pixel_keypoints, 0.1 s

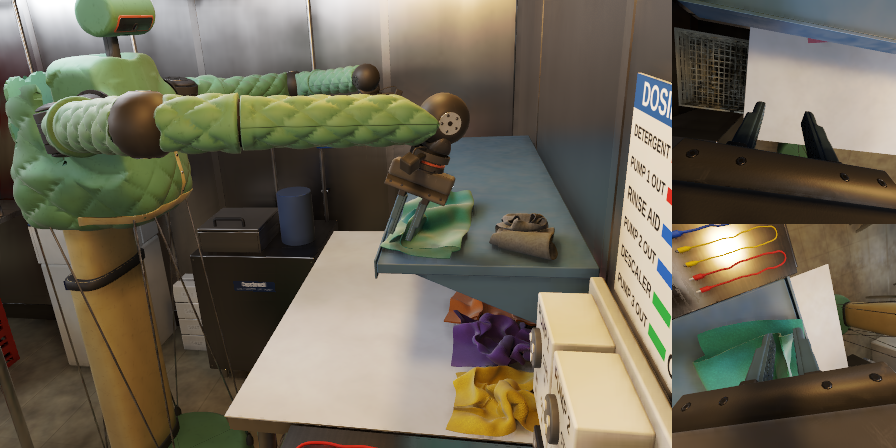R 119 11 990, -30 90 30, -91 -37 20, 24. L 160 -277 1805, 30 92 26, -28 35 -89, 46. Base. Camera 1646, -8 -94 -34

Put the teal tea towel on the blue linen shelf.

R588408498576507497554495497 L537321500545378497549370502 B500500500
